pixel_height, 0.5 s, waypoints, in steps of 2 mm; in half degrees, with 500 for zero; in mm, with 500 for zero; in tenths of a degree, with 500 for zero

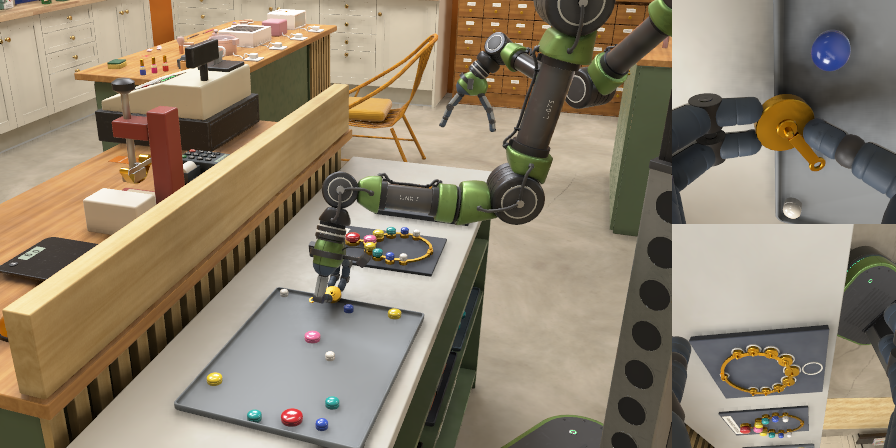R 391 616 2105, -8 97 -25, 95 0 -32, 126, tips 0 -75 146, 12 74 147, -12 74 147. L -8 766 1349, 6 97 24, -40 24 -88, 24, tips 0 21 129, 12 -21 130, -12 -21 130. Base. Camera 1608, 0 41 91, 100 0 0

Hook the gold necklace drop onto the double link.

R467124496500500500500 L340276435489516503485t500495498i500503499m500502499 B500500500
